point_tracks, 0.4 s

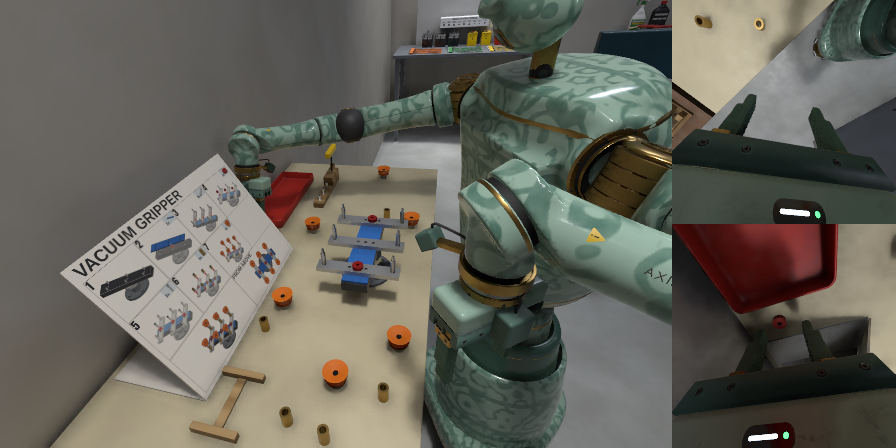R -234 -11 981, -1 94 35, 94 13 -30, 49. L 167 162 430, 7 83 56, 92 -26 28, 74. Base. Camera 566, -7 -83 -55
0: (247.2, 176.3, 0.939)
1: (239.5, 217.5, 0.992)
2: (261.4, 220.6, 0.971)
10: (490.4, 284.1, 0.363)
11: (503.6, 342.6, 0.443)
12: (439.9, 371.2, 0.417)
base: (0.000, 0.000, 0.000)

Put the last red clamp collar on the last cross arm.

0: (247.7, 188.7, 0.951)
1: (239.9, 228.7, 1.003)
2: (261.6, 232.1, 0.982)
10: (490.6, 284.1, 0.363)
11: (503.7, 342.6, 0.443)
12: (440.1, 371.2, 0.417)
